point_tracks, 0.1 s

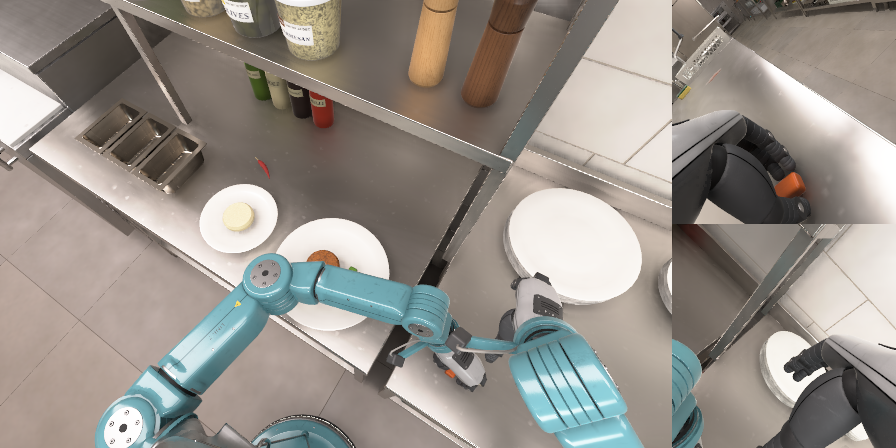R 252 141 529, 5 46 89, 54 -76 36, 96, tips 15 -12 123, 21 106 124, 4 106 125. L 233 296 723, 5 46 89, -81 -50 31, 32, tips 15 -24 124, 21 -70 126, 4 -70 125. Camera 805, -5 -46 -89
0: (543.8, 295.9, 0.423)
1: (491.0, 353.8, 0.508)
2: (519.7, 286.0, 0.550)
3: (0.015, -0.012, 0.123)
4: (0.021, 0.106, 0.124)
5: (0.004, 0.106, 0.125)
10: (466.9, 363.6, 0.617)
11: (439.0, 362.4, 0.731)
12: (462.5, 378.5, 0.715)
13: (0.015, -0.024, 0.124)
14: (0.021, -0.070, 0.126)
15: (0.004, -0.070, 0.125)

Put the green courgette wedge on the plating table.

10: (467.4, 363.4, 0.614)
11: (439.3, 362.2, 0.729)
12: (462.9, 378.4, 0.713)
13: (0.015, -0.023, 0.124)
14: (0.021, -0.071, 0.126)
